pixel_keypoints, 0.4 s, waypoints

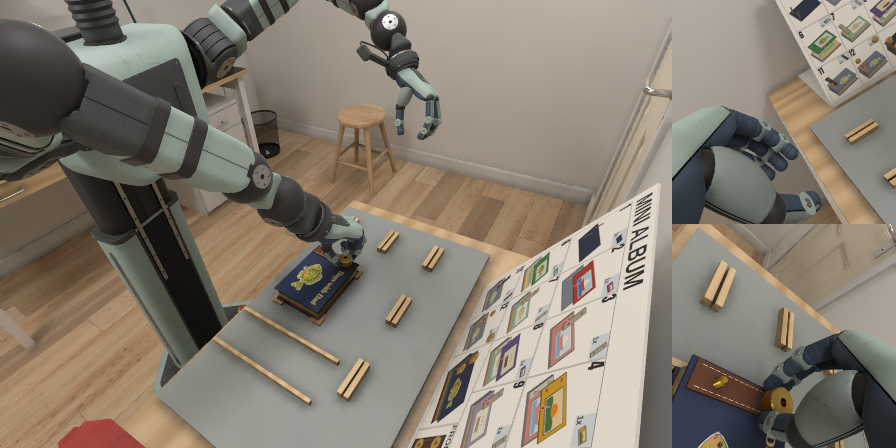R 12 60 687, 8 77 64, 85 -38 36, 15, tips 7 25 104, 19 49 104, 7 56 105, -8 34 49. L 147 -180 740, -16 94 31, -83 -30 48, 30, tips 13 -18 104, 18 -61 105, 3 -61 105, -11 -61 102. Base. Camera 534, -8 -77 -63

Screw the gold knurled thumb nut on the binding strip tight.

R502471497498557495516543498t499498500i500501500m500501500r500500501 L588263500562358502588366498t500500500i500500500m500500500r500500500 B500500500
